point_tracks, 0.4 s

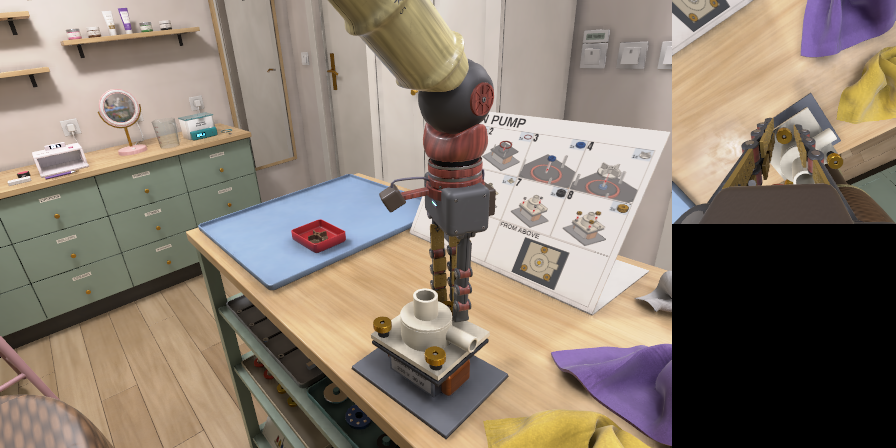R 166 105 607, 11 90 42, 14 41 -90, 32. Camera 466, -11 -90 -42
0: (453.6, 220.7, 0.557)
1: (446.4, 287.8, 0.631)
2: (460.7, 308.6, 0.584)

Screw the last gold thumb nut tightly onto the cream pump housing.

0: (450.3, 220.2, 0.560)
1: (438.6, 292.0, 0.625)
2: (462.3, 301.1, 0.599)
